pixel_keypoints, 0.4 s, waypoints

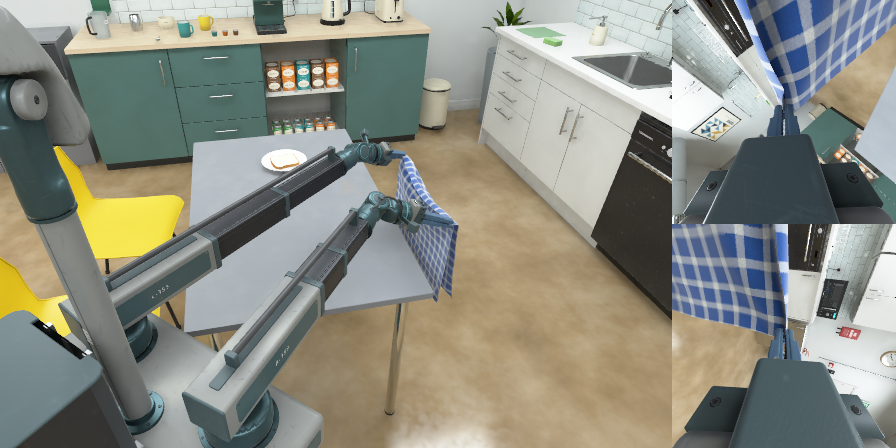R 321 -4 1350, 91 17 37, 35 -80 -48, 2. L 232 -247 1682, 69 -8 72, -57 54 61, 2. Camera 1763, 0 -80 -59

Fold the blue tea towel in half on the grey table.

R572505521607518518609512521 L542412517561413514563411518
